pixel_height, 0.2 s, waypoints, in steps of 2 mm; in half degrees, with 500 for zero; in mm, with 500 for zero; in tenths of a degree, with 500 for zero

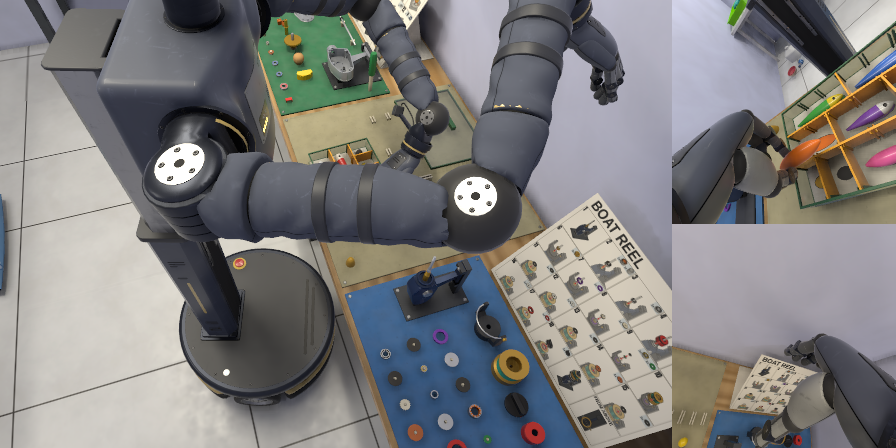R 362 481 556, 0 100 0, 100 0 0, 96, tips 15 -12 123, 21 106 124, 4 106 125, -13 107 122, -28 104 102. L 149 910 642, 9 98 -20, 86 2 50, 5, tips 15 -33 125, 16 -62 125, 7 -45 66, -10 -42 59, -22 -41 53. Base. Camera 1764, 2 85 53, 100 -3 0

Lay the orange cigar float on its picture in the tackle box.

R560085641t500500500 L375202426499517500495t501493498i501506498m500500500r500501501l500500500
